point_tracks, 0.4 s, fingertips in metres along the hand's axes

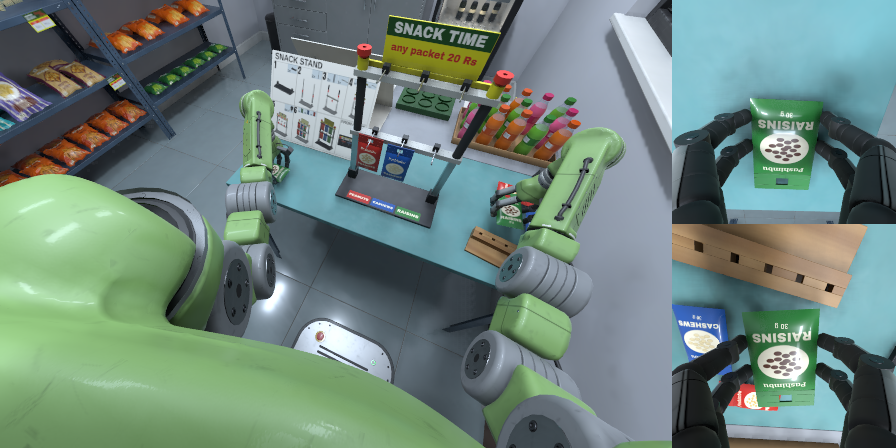R 527 -37 679, 3 44 90, -96 -24 15, 70, tips 19 -44 146, 18 42 146, -18 42 146, -18 -43 146. L -223 -199 846, 0 51 86, -40 79 -47, 70, tips 18 45 147, 18 -41 146, -18 -42 146, -18 44 147. Base. Camera 641, 0 -51 -86
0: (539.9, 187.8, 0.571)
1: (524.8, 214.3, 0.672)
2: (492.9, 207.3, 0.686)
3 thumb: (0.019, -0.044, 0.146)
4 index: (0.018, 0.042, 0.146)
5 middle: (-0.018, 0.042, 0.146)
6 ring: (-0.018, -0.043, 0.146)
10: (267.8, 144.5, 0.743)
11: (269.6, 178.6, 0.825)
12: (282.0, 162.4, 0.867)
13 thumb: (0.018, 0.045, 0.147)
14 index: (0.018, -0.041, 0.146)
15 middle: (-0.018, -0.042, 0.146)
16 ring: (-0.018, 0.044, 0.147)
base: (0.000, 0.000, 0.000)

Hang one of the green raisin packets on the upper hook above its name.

0: (535.0, 196.8, 0.518)
1: (516.8, 214.8, 0.628)
2: (488.4, 208.1, 0.640)
3 thumb: (0.019, -0.039, 0.146)
4 index: (0.018, 0.033, 0.145)
5 middle: (-0.018, 0.033, 0.146)
6 ring: (-0.018, -0.033, 0.146)
10: (267.6, 144.5, 0.742)
11: (270.5, 177.2, 0.828)
12: (280.9, 163.7, 0.863)
13 thumb: (0.018, 0.040, 0.147)
14 index: (0.018, -0.032, 0.146)
15 middle: (-0.018, -0.033, 0.146)
16 ring: (-0.018, 0.034, 0.146)
